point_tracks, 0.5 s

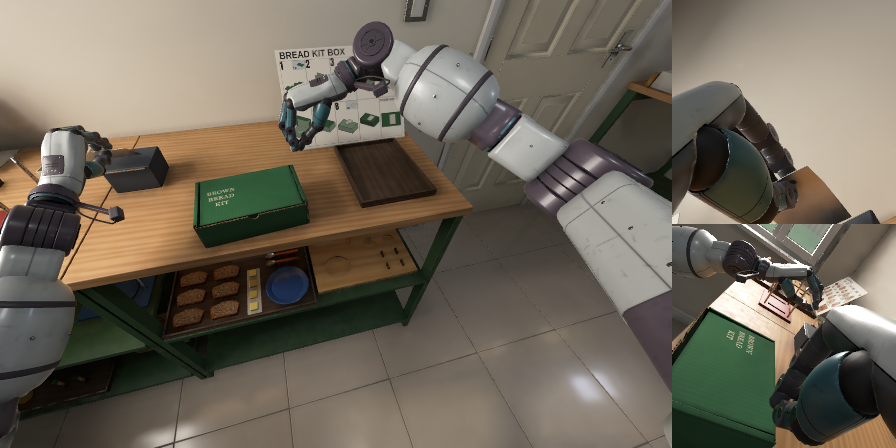R -91 -196 623, -30 69 66, -94 -10 -33, 0, tips 20 54 152, 29 65 154, 6 62 153. L -552 -175 608, -22 -36 91, 11 92 39, 0, tips 22 -49 152, 29 -65 153, 6 -66 153. Base. Camera 1325, 0 -68 -73
0: (309.3, 91.8, 0.544)
1: (301.6, 143.3, 0.627)
2: (293.5, 141.6, 0.620)
3: (0.020, 0.054, 0.152)
4: (0.029, 0.065, 0.154)
5: (0.006, 0.062, 0.153)
10: (64.8, 154.9, 0.499)
11: (103.8, 153.4, 0.612)
12: (100.0, 144.7, 0.604)
13: (0.022, -0.049, 0.152)
14: (0.029, -0.065, 0.153)
15: (0.006, -0.066, 0.153)
base: (0.000, 0.000, 0.000)

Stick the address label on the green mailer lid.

0: (309.3, 91.8, 0.544)
1: (301.6, 143.3, 0.627)
2: (293.5, 141.7, 0.620)
3: (0.024, 0.077, 0.141)
4: (0.028, 0.047, 0.146)
5: (0.007, 0.056, 0.149)
10: (63.4, 154.5, 0.497)
11: (102.5, 152.5, 0.609)
12: (98.6, 143.8, 0.601)
13: (0.023, -0.058, 0.149)
14: (0.029, -0.058, 0.151)
15: (0.007, -0.063, 0.152)
